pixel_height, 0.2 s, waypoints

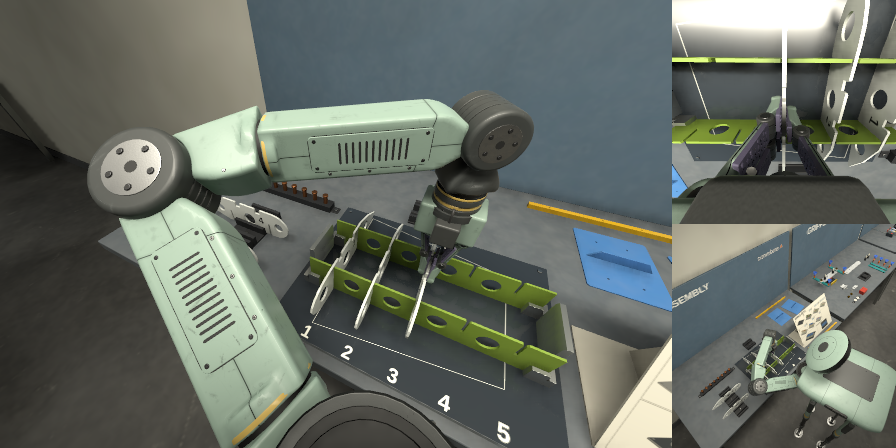R 165 365 277, 0 100 0, -90 0 45, 4. Base. Head 15 43. Camera 457, 0 69 73, 100 0 0

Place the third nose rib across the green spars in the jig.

R425272075500500500496 B500500500
